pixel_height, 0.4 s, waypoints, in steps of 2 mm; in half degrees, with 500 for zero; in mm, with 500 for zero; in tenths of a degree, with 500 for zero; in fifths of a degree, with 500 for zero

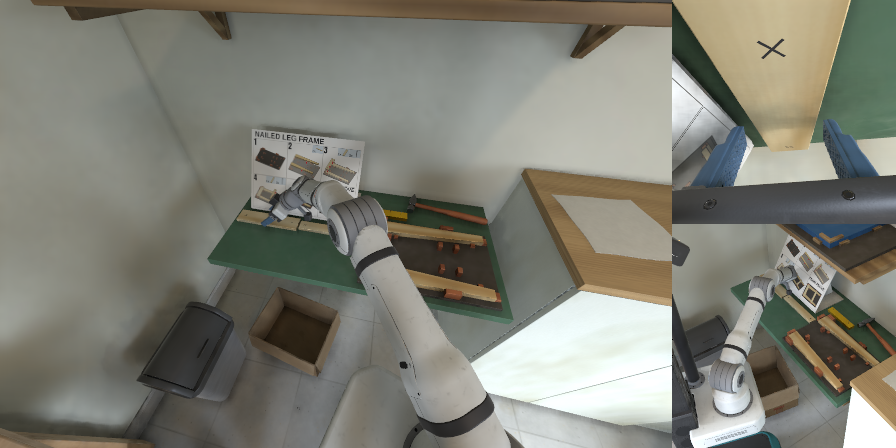R -255 661 657, -69 71 16, -22 0 -98, 68. Base. Head 29 47. Camera 1508, 0 73 68, 100 0 0

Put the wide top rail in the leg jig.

R269217418 E501500
